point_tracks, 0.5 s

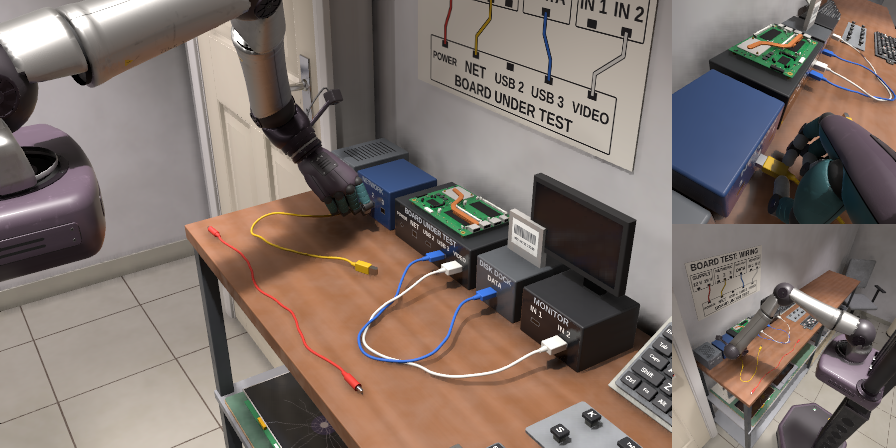R 41 -21 1337, 37 71 60, 55 36 -75, 4, tips 17 33 107, 18 59 107, 7 46 63, -10 43 55, -22 42 51. Base. Camera 637, -5 -88 -47
0: (332.9, 159.8, 1.265)
1: (353.9, 208.7, 1.347)
2: (361.8, 213.5, 1.328)
3: (0.017, 0.033, 0.107)
4: (0.018, 0.059, 0.107)
5: (0.007, 0.046, 0.063)
6: (-0.010, 0.043, 0.055)
7: (-0.022, 0.042, 0.051)
base: (0.000, 0.000, 0.000)

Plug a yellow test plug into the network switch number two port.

0: (339.5, 157.4, 1.271)
1: (361.5, 206.7, 1.351)
2: (367.7, 210.7, 1.335)
3: (0.020, 0.052, 0.095)
4: (0.023, 0.039, 0.092)
7: (-0.021, 0.042, 0.051)
